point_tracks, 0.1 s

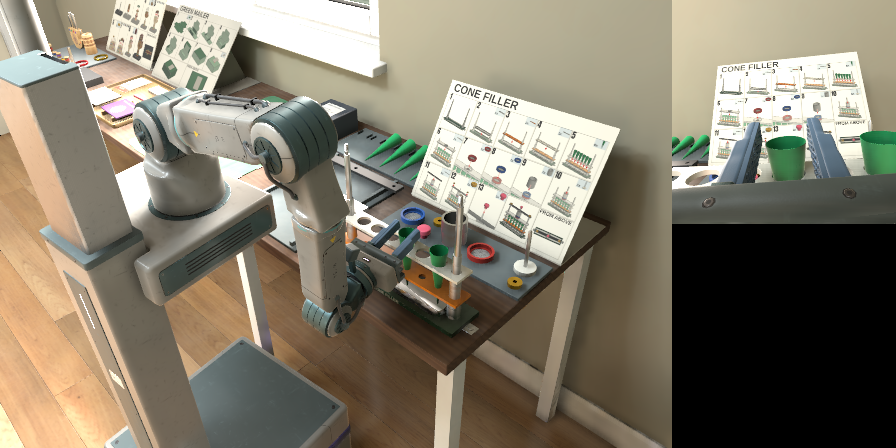R 131 15 1128, 66 -63 42, 72 36 -59, 38. Base. Camera 832, -7 -81 -58
0: (363.3, 272.2, 1.078)
1: (391.4, 225.0, 1.145)
2: (415.5, 236.4, 1.111)
base: (0.000, 0.000, 0.000)

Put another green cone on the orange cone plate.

0: (359.4, 266.9, 1.062)
1: (388.2, 219.5, 1.130)
2: (412.5, 230.8, 1.095)
